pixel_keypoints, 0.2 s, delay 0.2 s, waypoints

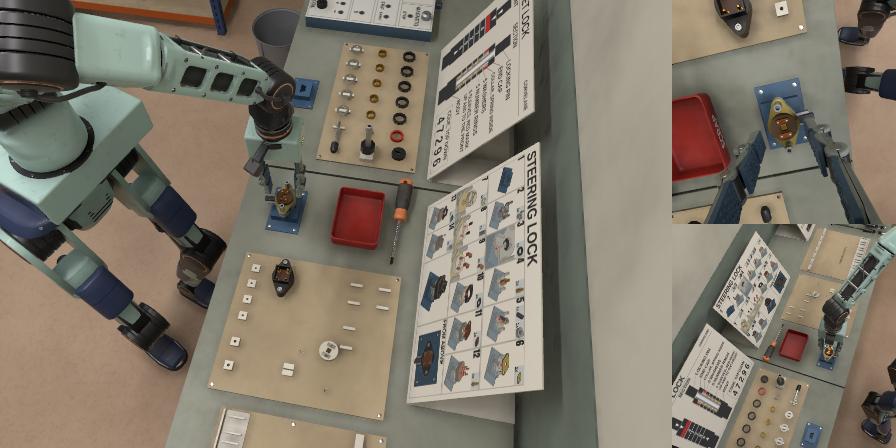R -107 -78 1038, 0 49 87, -99 -11 6, 50. Base. Camera 1768, 0 -49 -87

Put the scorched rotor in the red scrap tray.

R441390504463446504432441503 B500500500
